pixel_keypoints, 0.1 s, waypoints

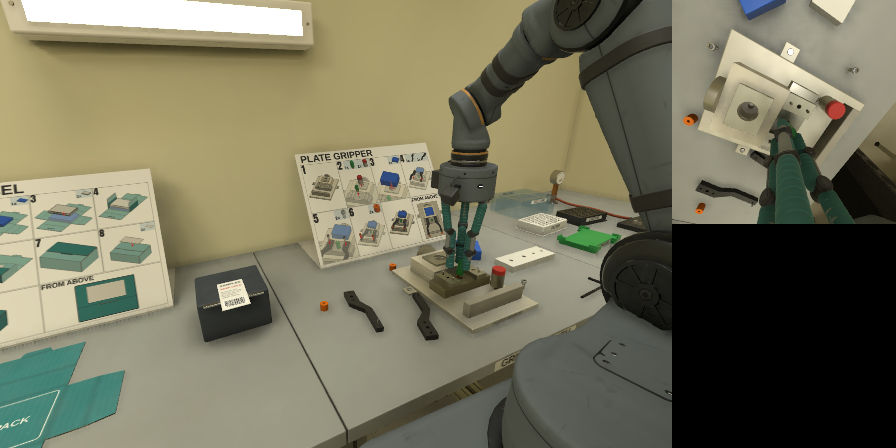R 252 76 658, 4 94 34, 100 -6 6, 19. Base. Camera 1222, -4 -94 -34

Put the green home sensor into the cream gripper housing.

R626468497613553499629551498 B500500500
